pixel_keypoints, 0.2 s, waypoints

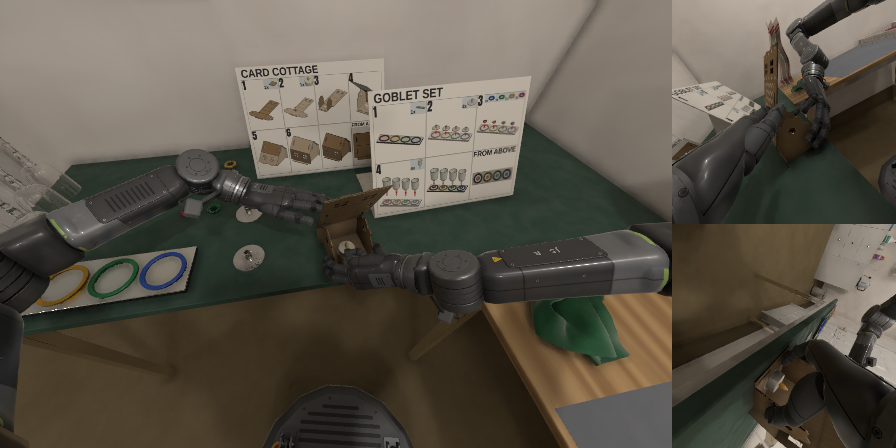R 46 69 525, -23 -39 89, -88 47 -2, 84, tips 15 5 124, 20 87 126, 4 120 123, -12 106 122, -21 39 60. L -85 21 515, 40 73 55, -92 33 22, 30, tips 56 -103 75, 25 -144 97, 4 -153 102, -18 -144 98, -40 -122 87. Base. Head 3 40. Camera 475, -1 -64 -76

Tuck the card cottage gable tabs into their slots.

R540597507540529506498564507t500499501i507510499m500499501r500499500l500500500 L432448498453519499470509501t500500500i501501501m500500500r500500500l500499498 B500500500
